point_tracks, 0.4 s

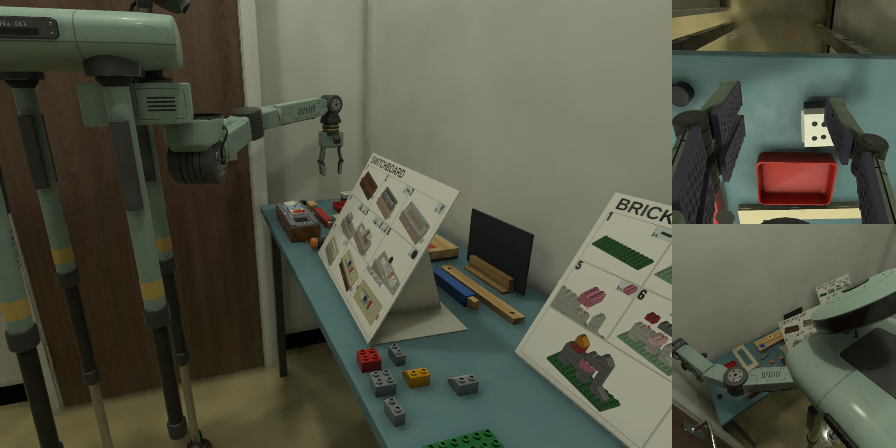R -18 -209 1580, 1 95 32, 95 -11 30, 58. Base. Camera 1184, -1 -95 -32
0: (329.8, 137.8, 1.542)
1: (320.6, 169.9, 1.568)
2: (339.7, 168.4, 1.592)
base: (0.000, 0.000, 0.000)

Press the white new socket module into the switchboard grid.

0: (335.2, 138.8, 1.530)
1: (325.1, 171.2, 1.555)
2: (345.7, 169.5, 1.581)
